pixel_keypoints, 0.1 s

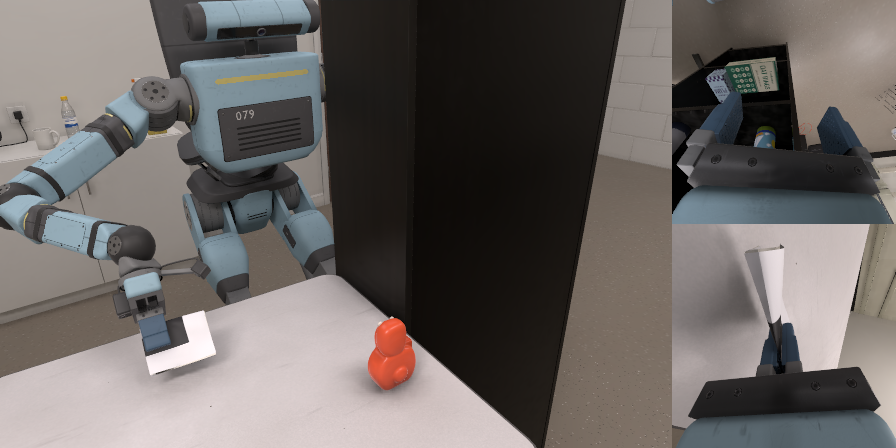R -293 193 768, 37 88 -30, 29 -41 -86, 2. L 368 -441 1293, 5 91 41, 96 -16 24, 94. Camera 542, -5 -91 -41

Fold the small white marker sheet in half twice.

R306586531323684525322678521 L634191500
